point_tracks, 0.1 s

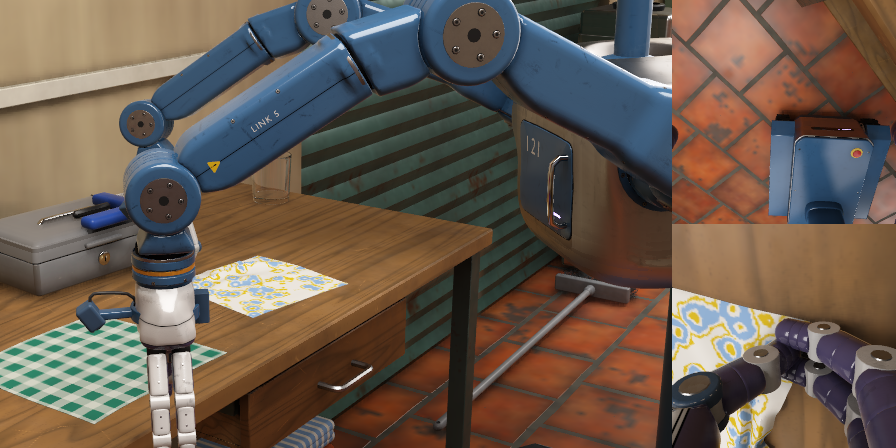R -237 74 1644, 20 97 14, -80 8 59, 0, tips 0 1 143, 12 3 145, -12 2 145. L -166 193 1066, -1 96 29, -22 -29 93, 126, tips 0 75 145, 12 -74 147, -12 -74 147. Camera 567, 1 -96 -29
0: (163.0, 195.4, 1.627)
1: (185.2, 271.1, 1.638)
2: (175.9, 271.8, 1.649)
3: (0.000, 0.001, 0.143)
4: (0.012, 0.003, 0.145)
5: (-0.012, 0.002, 0.145)
10: (164.1, 304.4, 1.031)
11: (162.7, 385.7, 1.134)
12: (174.0, 452.7, 0.998)
13: (0.000, 0.075, 0.145)
14: (0.012, -0.074, 0.147)
15: (-0.012, -0.074, 0.147)

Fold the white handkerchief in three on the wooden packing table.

0: (154.7, 195.3, 1.621)
1: (179.7, 270.1, 1.638)
2: (169.4, 271.2, 1.647)
3: (0.000, 0.021, 0.130)
4: (0.012, -0.013, 0.136)
5: (-0.012, -0.015, 0.136)
10: (163.9, 304.3, 1.031)
11: (162.5, 385.7, 1.134)
12: (173.6, 452.7, 0.998)
